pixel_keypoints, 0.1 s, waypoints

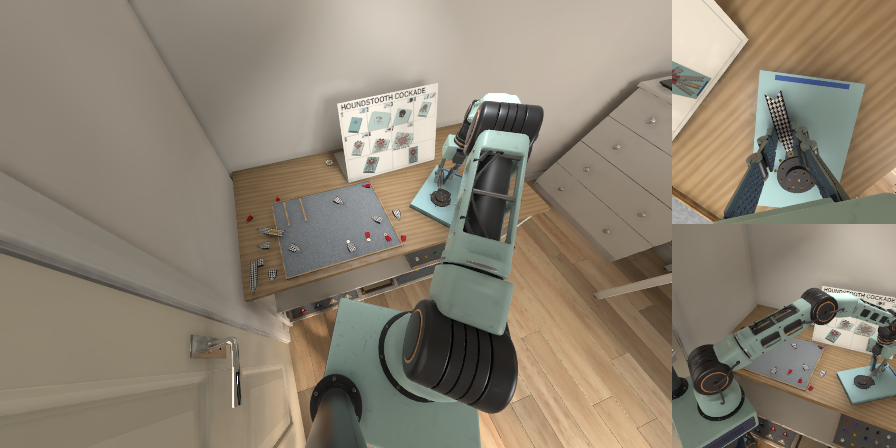R 429 -185 905, 2 50 87, 97 19 -13, 25. Base. Camera 730, 0 -52 -86

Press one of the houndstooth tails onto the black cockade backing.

R617397501602430499607431502 B500499500
